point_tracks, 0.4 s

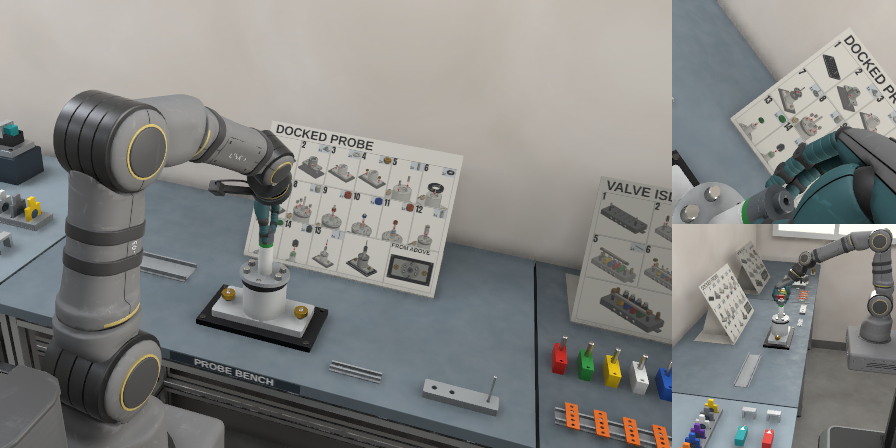R -121 16 1092, -9 87 48, 9 -48 88, 20, tips 13 24 104, 20 56 106, 5 56 105. Base. Camera 1592, 9 -87 -48
0: (268.5, 169.3, 1.034)
1: (263.5, 237.6, 1.075)
2: (267.9, 226.4, 1.110)
3: (0.013, 0.024, 0.104)
4: (0.020, 0.056, 0.106)
5: (0.005, 0.056, 0.105)
base: (0.000, 0.000, 0.000)

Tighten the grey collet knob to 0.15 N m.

0: (268.7, 170.2, 1.037)
1: (261.6, 235.5, 1.085)
2: (270.3, 229.8, 1.105)
3: (0.014, 0.035, 0.102)
4: (0.019, 0.048, 0.104)
5: (0.005, 0.051, 0.103)
